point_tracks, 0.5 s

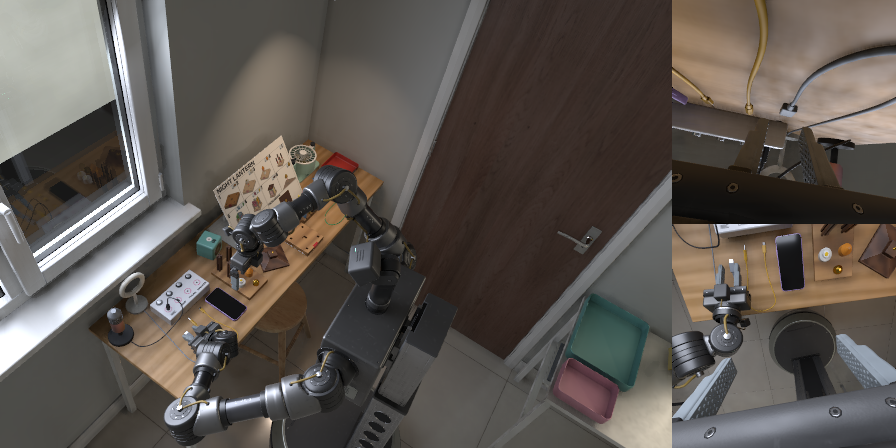R -277 151 1655, -15 64 76, 46 -63 63, 110. L -502 378 1844, -73 -4 68, -58 57 -59, 34. Base. Camera 1744, 15 -64 -76
0: (246.7, 248.5, 1.564)
1: (233.6, 286.5, 1.614)
2: (257.1, 257.6, 1.696)
10: (209.8, 338.8, 1.762)
11: (184.1, 337.7, 1.828)
12: (195.6, 326.9, 1.860)
base: (0.000, 0.000, 0.000)

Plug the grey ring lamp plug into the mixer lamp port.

10: (210.1, 339.4, 1.765)
11: (184.3, 337.8, 1.831)
12: (195.9, 327.2, 1.862)
